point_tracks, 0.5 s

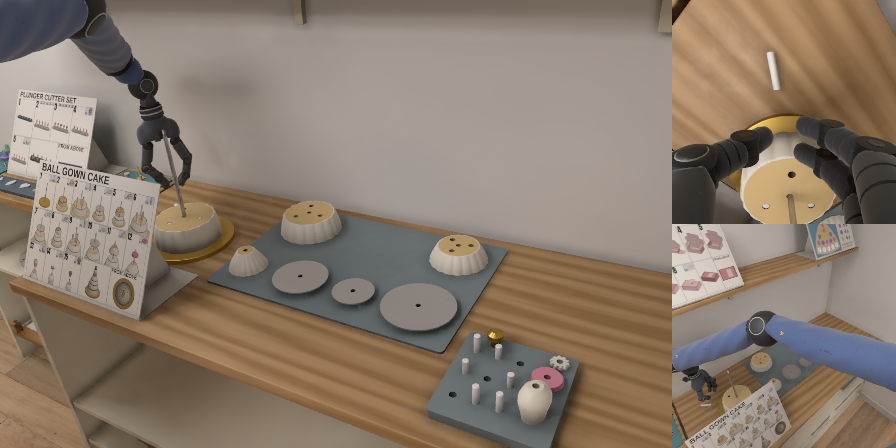R -452 -125 1675, 18 89 41, 96 -24 10, 21, tips 0 -23 177, 15 21 178, -15 21 178. Base. Camera 788, -10 -87 -49
0: (158.8, 136.6, 1.625)
1: (164.3, 179.7, 1.673)
2: (179.2, 176.1, 1.677)
3: (0.000, -0.023, 0.177)
4: (0.015, 0.021, 0.178)
5: (-0.015, 0.021, 0.178)
base: (0.000, 0.000, 0.000)

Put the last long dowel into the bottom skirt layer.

0: (158.4, 135.7, 1.622)
1: (164.1, 178.8, 1.670)
2: (179.0, 175.2, 1.674)
base: (0.037, 0.048, -0.001)
